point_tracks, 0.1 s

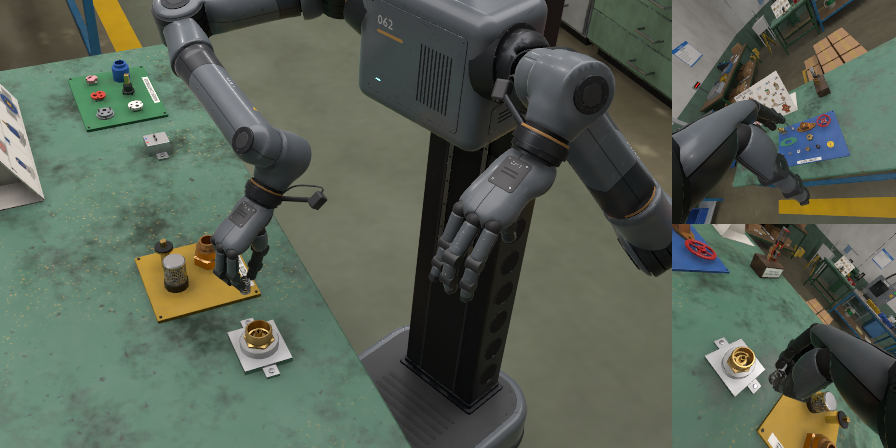R -153 89 1470, -2 78 63, -73 42 -54, 10, tips 16 32 123, 25 60 125, 6 57 124, -14 42 56. L 168 36 1040, -2 78 63, 73 -41 54, 96, tips 17 13 122, 29 -106 123, 6 -107 125, -18 -107 121. Base. Camera 1106, 2 -78 -63
0: (239.9, 220.5, 1.394)
1: (250.4, 272.2, 1.478)
2: (236.2, 280.2, 1.462)
3: (0.016, 0.032, 0.123)
4: (0.025, 0.060, 0.125)
5: (0.006, 0.057, 0.124)
6: (-0.014, 0.042, 0.056)
10: (490.1, 170.5, 0.964)
11: (507.4, 232.7, 1.071)
12: (444.0, 275.2, 1.008)
13: (0.017, 0.013, 0.122)
14: (0.029, -0.106, 0.123)
15: (0.006, -0.107, 0.125)
16: (-0.018, -0.107, 0.121)
base: (0.000, 0.000, 0.000)

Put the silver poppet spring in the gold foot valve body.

0: (250.1, 239.5, 1.367)
1: (257.7, 292.7, 1.447)
2: (248.1, 298.3, 1.436)
3: (0.018, 0.041, 0.121)
4: (0.024, 0.053, 0.122)
5: (0.006, 0.054, 0.122)
6: (-0.013, 0.042, 0.057)
10: (490.5, 170.7, 0.964)
11: (507.7, 232.8, 1.071)
12: (444.3, 275.2, 1.008)
